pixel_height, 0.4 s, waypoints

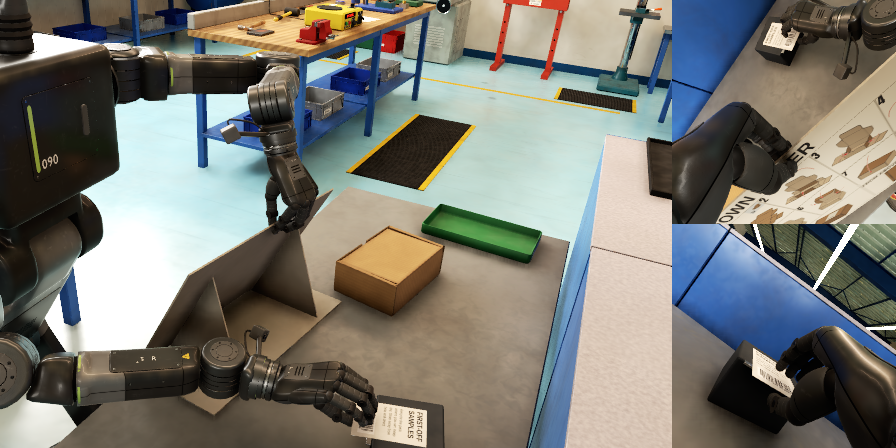R 88 692 704, 71 70 -10, 69 -72 -10, 28, tips 15 26 124, 21 69 126, 4 68 126, -12 69 122, -27 70 109. L -67 520 980, -23 95 20, -72 -31 62, 0, tips 15 -37 123, 21 -49 125, 4 -49 123, -13 -47 122, -27 -48 109. Base. Camera 776, 4 46 89, 100 -8 0

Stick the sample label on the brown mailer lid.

R363407096500500500501t500499501i499499499l500499500 L276225256500499500500t500475489i497522489m500504498r501503499l501500500 B500500500
